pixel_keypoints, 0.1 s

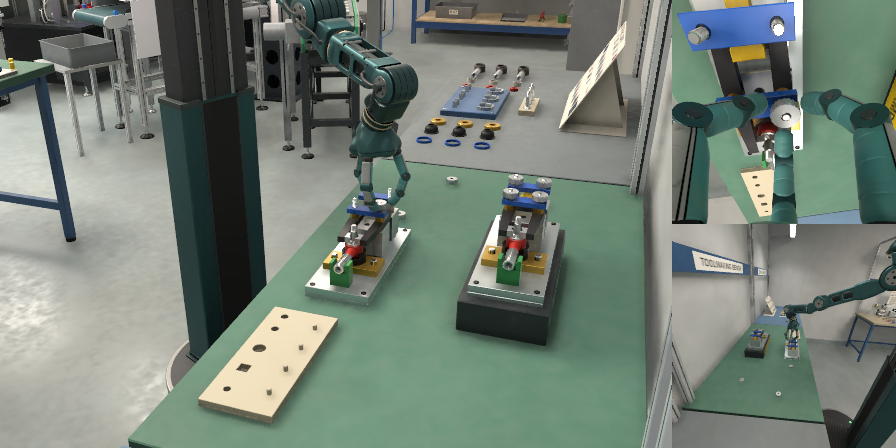R 84 -48 1415, 8 93 35, 57 24 -79, 34, tips 0 -25 152, 22 13 153, -22 13 152. Base. Camera 699, -2 -90 -43

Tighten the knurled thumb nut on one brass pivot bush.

R539373498530459493552464507t500501500i500500500m500500500 B500500500
